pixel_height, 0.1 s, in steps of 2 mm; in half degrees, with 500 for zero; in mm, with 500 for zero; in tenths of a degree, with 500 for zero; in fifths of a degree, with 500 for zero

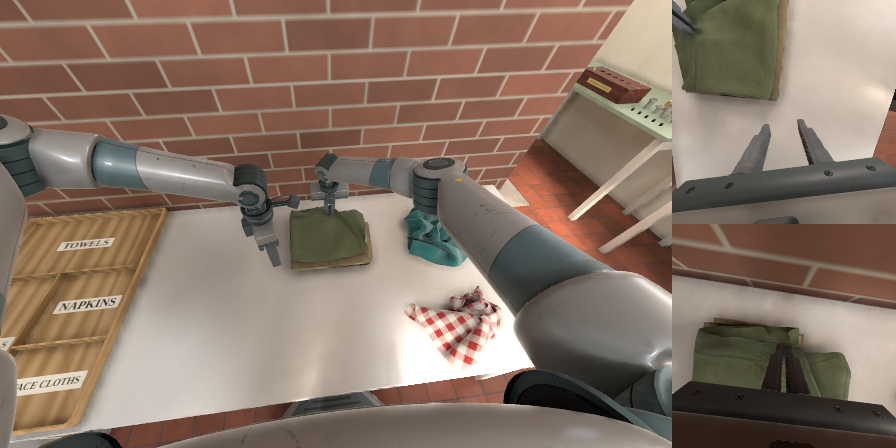R -26 713 647, -2 98 21, 99 0 12, 7. L -177 594 373, 0 100 0, 37 0 -93, 50. Base. Head -7 51. Camera 1567, 0 78 63, 100 0 0

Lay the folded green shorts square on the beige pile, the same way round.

R328210426500500500501 L273253486 B500500500
